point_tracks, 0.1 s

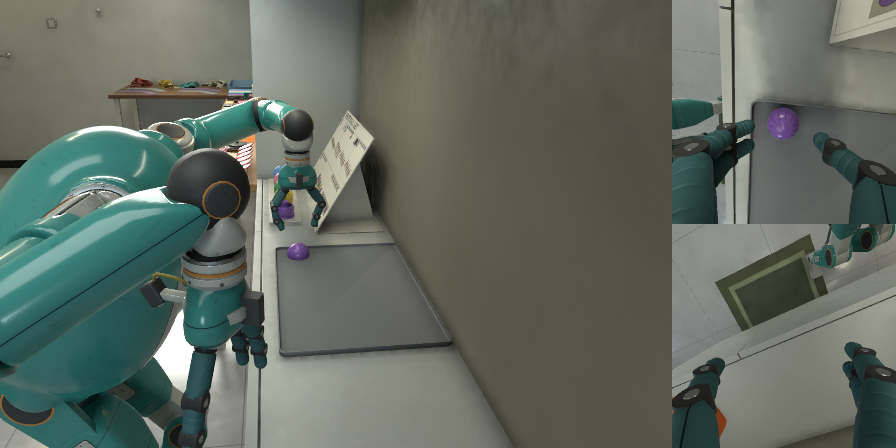R -119 186 527, -2 92 38, 23 -37 90, 126, tips 0 -75 146, 12 74 147, -12 74 147. L -93 -5 1194, -2 92 39, 98 -5 18, 64, tips 0 41 146, 12 -40 147, -12 -40 147. Base. Camera 543, 2 -92 -38
0: (216.8, 299.2, 0.482)
1: (190.9, 449.4, 0.461)
2: (250.4, 354.7, 0.593)
3: (0.000, -0.075, 0.146)
4: (0.012, 0.074, 0.147)
5: (-0.012, 0.074, 0.147)
10: (296.4, 173.4, 1.147)
11: (313.8, 220.0, 1.202)
12: (279.4, 221.7, 1.186)
13: (0.000, 0.041, 0.146)
14: (0.012, -0.040, 0.147)
15: (-0.012, -0.040, 0.147)
base: (0.000, 0.000, 0.000)

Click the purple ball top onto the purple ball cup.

0: (216.4, 298.9, 0.482)
1: (190.7, 449.0, 0.462)
2: (250.2, 354.3, 0.593)
10: (297.7, 185.2, 1.145)
11: (315.2, 231.5, 1.199)
12: (280.5, 233.3, 1.184)
13: (0.000, 0.042, 0.146)
14: (0.012, -0.041, 0.147)
15: (-0.012, -0.041, 0.147)
